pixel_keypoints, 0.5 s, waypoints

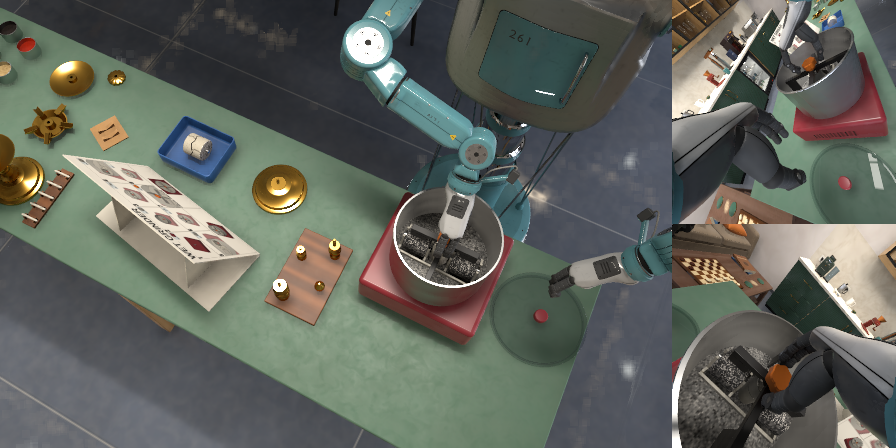R 241 29 1198, 1 40 91, -40 84 -37, 56, tips 15 11 124, 21 82 125, 4 82 126. L 471 121 1115, 1 41 91, 99 -15 5, 56, tips 15 -11 124, 21 -82 125, 4 -82 125. Base. Camera 1360, -2 -40 -92

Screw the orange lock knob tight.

R622483501604495501618541501t500500500m500500500 L759558500752585500717594500t500499500i500501500m500500500
